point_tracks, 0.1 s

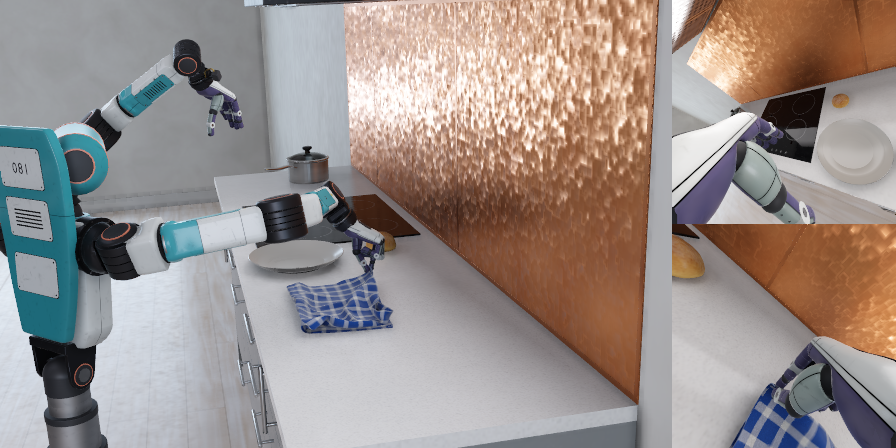R 87 111 2112, 5 96 26, 98 -10 18, 0, tips 15 40 122, 17 52 120, 6 34 78, -8 28 64, -17 31 57. L -294 -257 2183, 5 96 26, -56 24 -80, 93, tips 15 10 122, 21 -103 119, 4 -105 123, -13 -106 119, -28 -102 98. Camera 1615, -5 -96 -26
0: (366.7, 221.0, 2.081)
1: (365.0, 266.2, 2.111)
2: (372.5, 265.3, 2.114)
3: (0.015, 0.040, 0.122)
4: (0.017, 0.052, 0.120)
5: (0.006, 0.034, 0.078)
6: (-0.008, 0.028, 0.064)
7: (-0.017, 0.031, 0.057)
10: (221.0, 81.6, 2.152)
11: (210.5, 130.1, 2.138)
12: (238.6, 123.8, 2.228)
13: (0.015, 0.010, 0.122)
14: (0.021, -0.103, 0.119)
15: (0.004, -0.105, 0.123)
16: (-0.013, -0.106, 0.119)
17: (-0.028, -0.102, 0.098)

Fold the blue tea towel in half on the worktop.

0: (367.3, 218.4, 2.092)
1: (365.6, 263.4, 2.122)
2: (373.1, 262.6, 2.125)
3: (0.019, 0.072, 0.104)
4: (0.023, 0.023, 0.104)
5: (0.006, 0.033, 0.074)
6: (-0.009, 0.029, 0.062)
7: (-0.016, 0.031, 0.058)
10: (221.0, 81.6, 2.152)
11: (210.5, 130.1, 2.138)
12: (238.6, 123.9, 2.228)
